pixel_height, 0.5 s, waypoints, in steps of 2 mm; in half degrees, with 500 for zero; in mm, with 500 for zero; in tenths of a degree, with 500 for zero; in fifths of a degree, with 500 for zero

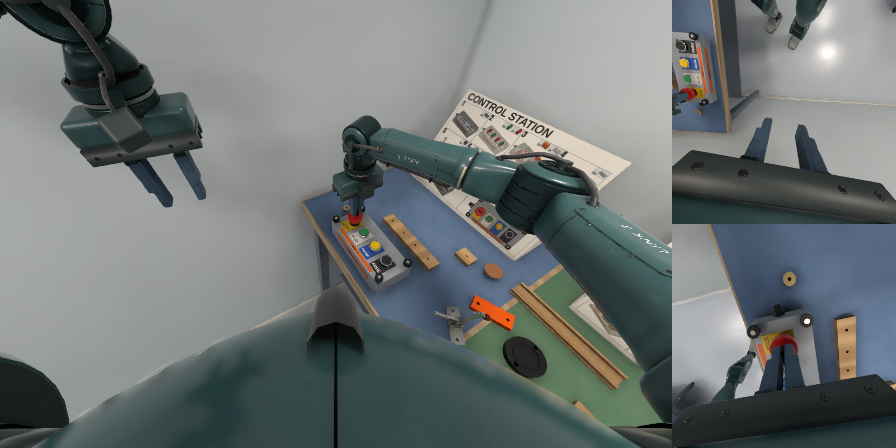R 51 465 438, 0 100 0, 87 0 49, 5. L -216 238 256, 0 100 0, -94 0 -34, 33. Base. Head 0 50. Camera 1431, 0 77 64, 100 0 0

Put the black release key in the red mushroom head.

R355209483500501500520 L181192597 B500500500 E499500
